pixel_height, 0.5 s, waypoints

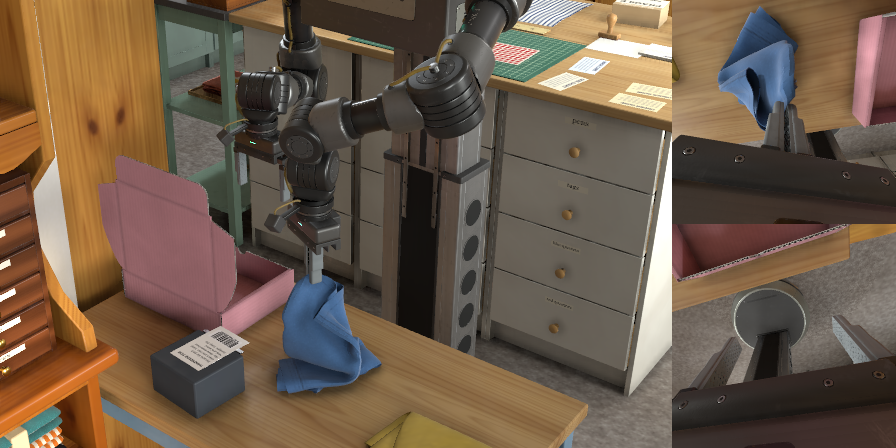R -151 942 1909, 0 100 0, -77 0 64, 110. L -40 933 1545, -1 100 1, -48 -1 88, 3. Base. Camera 1109, 0 47 88, 100 0 0

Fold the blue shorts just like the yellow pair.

R262185167 L323242237500524500497 B500500500
